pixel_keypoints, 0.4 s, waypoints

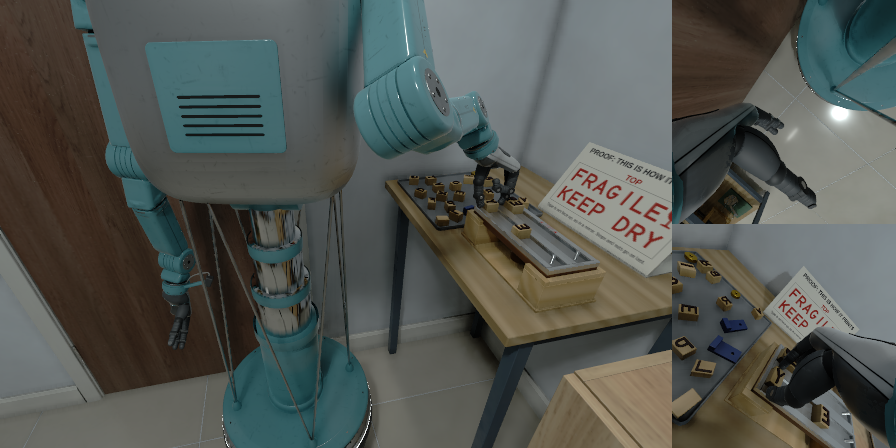R 341 -52 766, 4 86 51, 98 -13 14, 19, tips 15 23 124, 15 71 126, 7 43 69. L -415 309 906, -2 92 -40, 23 -38 -90, 96, tips 15 12 123, 21 -106 124, 4 -106 125. Base. Camera 1268, -3 -85 -52

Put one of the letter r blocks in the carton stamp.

R665383498644464498664460499t500499500i500499499m500500504 L349607499336673499344678500t500500500 B499501500
